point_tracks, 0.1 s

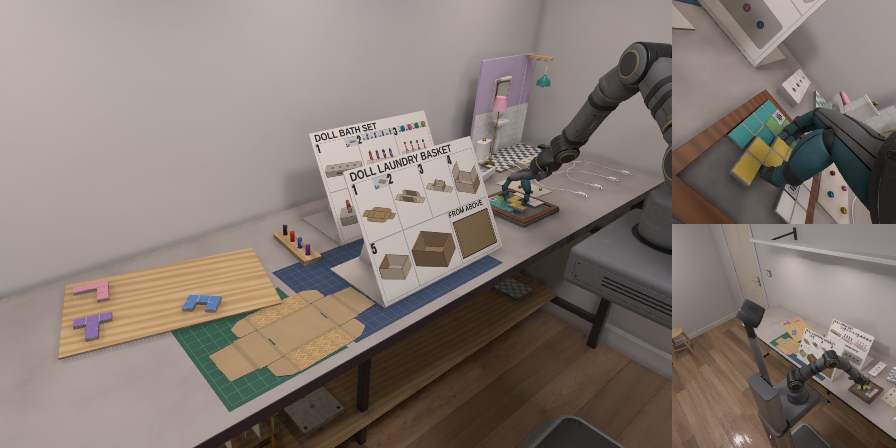R 536 -72 1446, 0 88 47, -62 -37 69, 42, tips 12 10 104, 17 65 105, 4 66 105. Base. Camera 636, 1 -89 -46
0: (521.1, 161.3, 1.389)
1: (523.1, 202.5, 1.425)
2: (504.8, 195.6, 1.468)
3: (0.012, 0.010, 0.104)
4: (0.017, 0.065, 0.105)
5: (0.004, 0.066, 0.105)
base: (0.000, 0.000, 0.000)

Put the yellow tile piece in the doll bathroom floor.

0: (521.1, 161.1, 1.389)
1: (521.1, 201.5, 1.429)
2: (506.8, 196.1, 1.462)
3: (0.012, 0.011, 0.104)
4: (0.017, 0.064, 0.105)
5: (0.004, 0.065, 0.105)
